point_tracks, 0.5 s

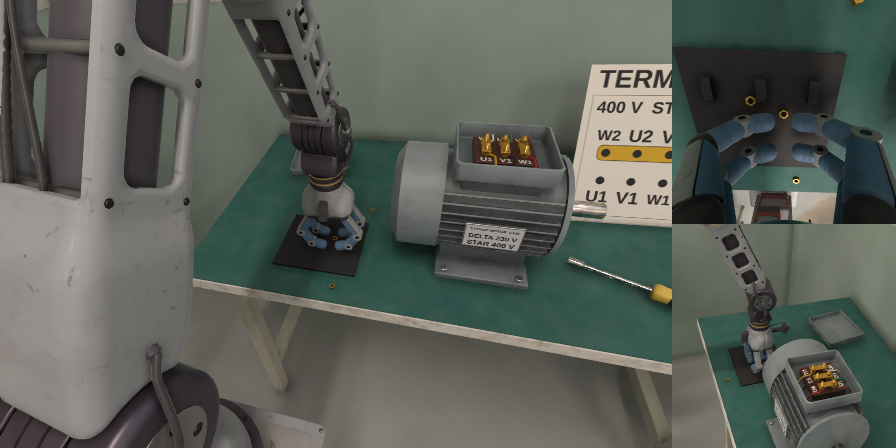R -6 36 720, 7 73 68, 98 8 -19, 16, tips 19 -16 131, 18 16 130, -18 16 130, -18 -16 131. Base. Camera 535, -7 -73 -68
0: (327.1, 194.4, 0.639)
1: (323.5, 239.8, 0.724)
2: (340.7, 241.4, 0.717)
3: (0.019, -0.016, 0.131)
4: (0.018, 0.016, 0.130)
5: (-0.018, 0.016, 0.130)
6: (-0.018, -0.016, 0.131)
base: (0.000, 0.000, 0.000)

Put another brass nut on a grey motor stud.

0: (328.0, 197.7, 0.644)
1: (324.5, 242.4, 0.729)
2: (341.4, 244.0, 0.722)
3: (0.019, -0.016, 0.130)
6: (-0.018, -0.016, 0.130)
